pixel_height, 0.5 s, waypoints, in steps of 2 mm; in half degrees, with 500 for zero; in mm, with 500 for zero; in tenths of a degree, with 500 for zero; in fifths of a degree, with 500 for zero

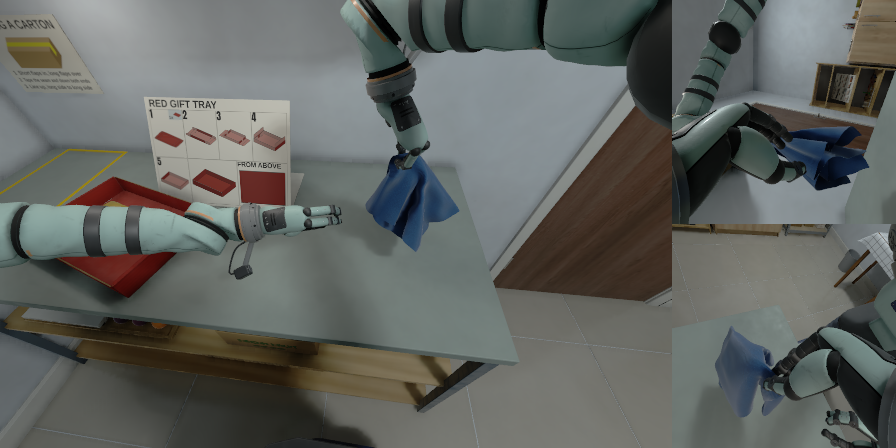R 110 247 380, 7 91 42, 39 36 -85, 0, tips 16 27 105, 17 41 105, 2 38 105. L -23 334 319, 71 51 48, -68 67 30, 28, tips 13 -19 105, 18 -60 106, 4 -60 105. Base. Head 8 36. Camera 1313, -2 73 68, 100 2 0

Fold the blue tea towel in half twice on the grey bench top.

R403158533t498523491i499486493m502494497 L324213490465496480501t500500500i500500500m500499500 B500500500
